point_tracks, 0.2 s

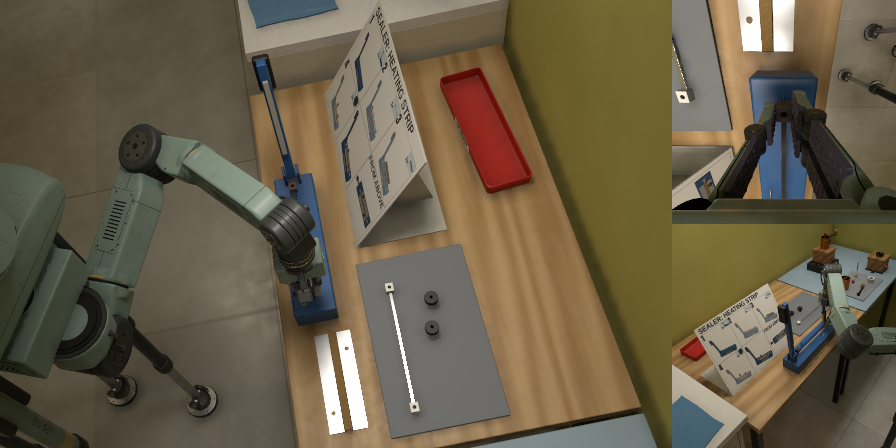R -51 124 1385, 11 50 86, -98 20 1, 15. Base. Camera 1351, -12 -49 -86
0: (298.3, 259.9, 1.282)
1: (317.3, 286.7, 1.385)
2: (299.1, 290.4, 1.386)
base: (0.000, 0.000, 0.000)

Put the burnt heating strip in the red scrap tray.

0: (296.3, 254.4, 1.263)
1: (311.9, 282.7, 1.367)
2: (301.2, 284.8, 1.367)
